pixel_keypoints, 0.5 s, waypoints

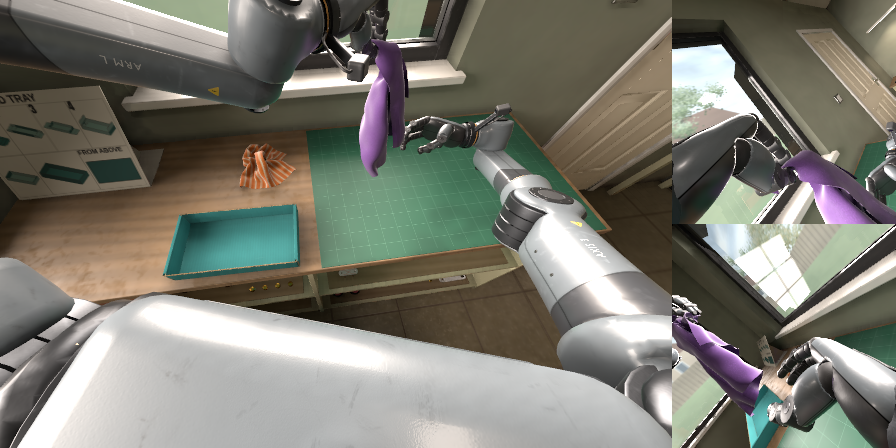R 200 -206 571, -78 58 -23, -62 -68 39, 36, tips 17 20 123, 26 73 124, 6 73 124, -15 73 121. L 66 -301 367, 38 -11 92, -42 86 28, 0, tips 16 -33 124, 24 -49 125, 6 -49 125, -13 -48 121. Base. Head 10 60. Camera 1419, 0 -50 -87

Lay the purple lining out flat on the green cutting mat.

R590406543561435528548411537t500500500i500499500m500499500r500500500 L516133499t504467486i499518492m500510494r500500500 B500500500 E499500
